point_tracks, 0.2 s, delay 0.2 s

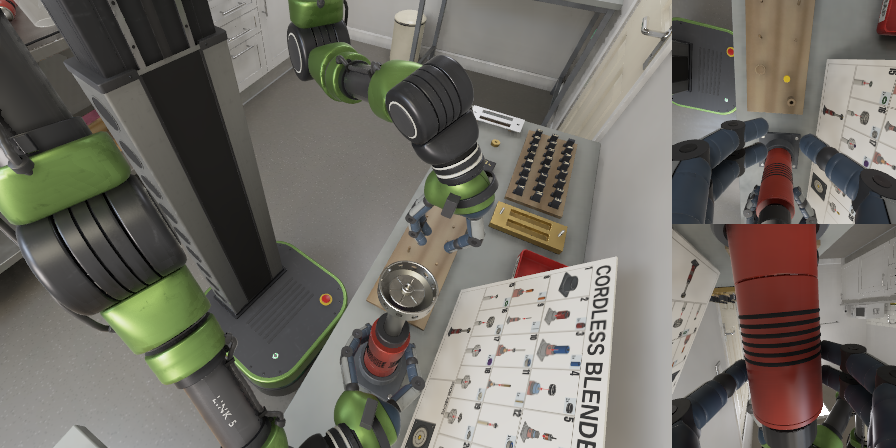R 81 192 527, 35 -65 67, -94 -28 22, 53, tips 0 -35 145, 12 35 147, -12 35 147. L 165 24 536, 0 61 80, 85 42 -32, 26, tips 0 22 146, 12 -21 147, -12 -21 147. Base. Camera 1434, 0 -61 -79
0: (364.1, 423.3, 0.447)
1: (408.6, 351.8, 0.519)
2: (364.1, 335.4, 0.535)
3: (0.000, -0.035, 0.145)
4: (0.012, 0.035, 0.147)
5: (-0.012, 0.035, 0.147)
10: (459.3, 186.5, 0.441)
11: (450.4, 244.2, 0.529)
12: (423.6, 231.8, 0.543)
13: (0.000, 0.022, 0.146)
14: (0.012, -0.021, 0.147)
15: (-0.012, -0.021, 0.147)
base: (0.000, 0.000, 0.000)

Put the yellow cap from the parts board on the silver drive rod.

0: (364.4, 423.0, 0.447)
1: (404.1, 349.9, 0.521)
2: (368.7, 336.9, 0.534)
3: (0.000, -0.018, 0.142)
4: (0.012, 0.021, 0.144)
5: (-0.012, 0.021, 0.144)
10: (444.8, 225.9, 0.545)
11: (440.0, 268.2, 0.633)
12: (416.8, 258.9, 0.646)
